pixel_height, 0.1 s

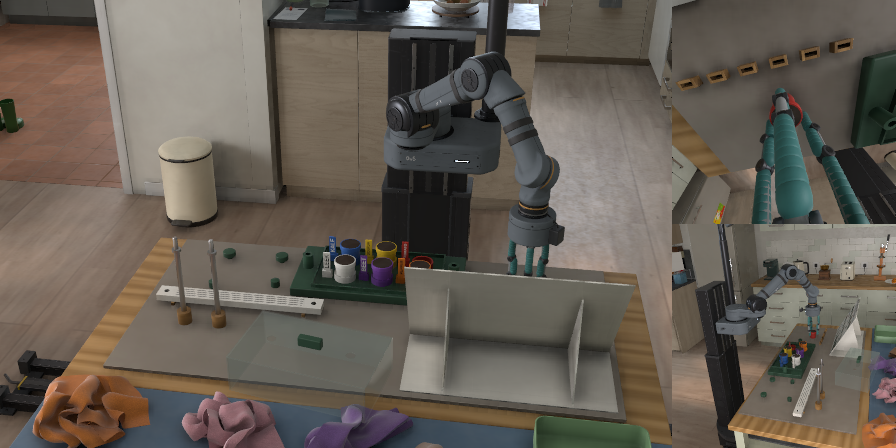R 408 1090 1660, 0 100 0, -94 0 -34, 49. Base. Camera 1141, -1 48 88, 100 2 0

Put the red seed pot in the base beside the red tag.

R524285059500500500497 B500500500
